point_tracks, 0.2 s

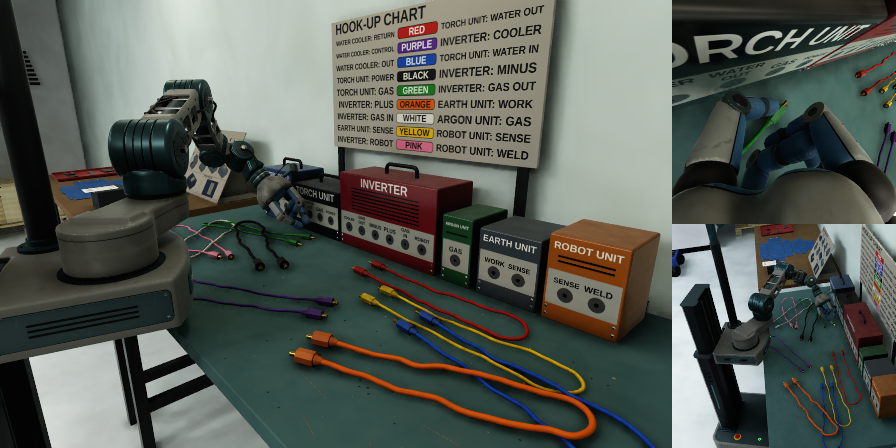R -99 -6 1238, 69 72 -6, -37 27 -89, 25, tips 0 -22 158, -16 0 122, 0 22 157, 23 0 94. Base. Camera 391, -2 -96 -28
0: (271.8, 190.8, 1.246)
1: (303.7, 218.9, 1.258)
2: (296.8, 223.1, 1.218)
3: (0.000, -0.022, 0.158)
4: (-0.016, 0.000, 0.122)
5: (0.000, 0.022, 0.157)
6: (0.023, 0.000, 0.094)
base: (0.000, 0.000, 0.000)

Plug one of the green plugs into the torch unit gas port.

0: (276.7, 194.0, 1.242)
1: (307.9, 222.9, 1.257)
2: (301.2, 227.3, 1.217)
3: (0.000, -0.023, 0.157)
4: (-0.022, 0.000, 0.112)
5: (0.000, 0.023, 0.157)
6: (0.023, 0.000, 0.098)
